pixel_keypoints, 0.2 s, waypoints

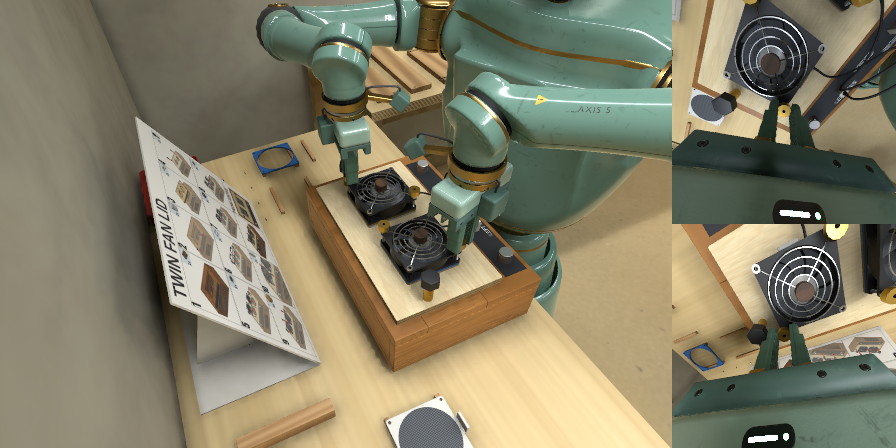R 24 -89 776, 8 69 72, 23 68 -69, 17. L 181 23 654, 6 70 71, 76 -50 43, 17. Base. Camera 660, -6 -70 -71

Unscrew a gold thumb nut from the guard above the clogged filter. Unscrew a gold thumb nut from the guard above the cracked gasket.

R507331502506418491515426509 L636427501625514499622528503 B500500501
